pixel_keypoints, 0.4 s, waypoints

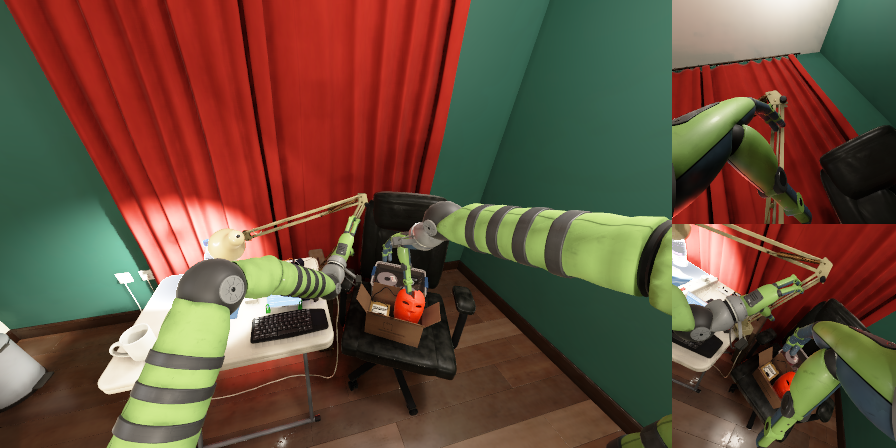R 175 139 639, 0 87 49, -21 -48 85, 118, tips 15 -28 141, 23 110 144, 6 110 144. L 71 54 876, 32 -18 93, -10 97 22, 118, tips 15 28 141, 23 -110 144, 7 -110 143. Camera 779, 0 -87 -50

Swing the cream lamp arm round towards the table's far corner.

R566519500 L508523534513537530516487532t500500500m499499501
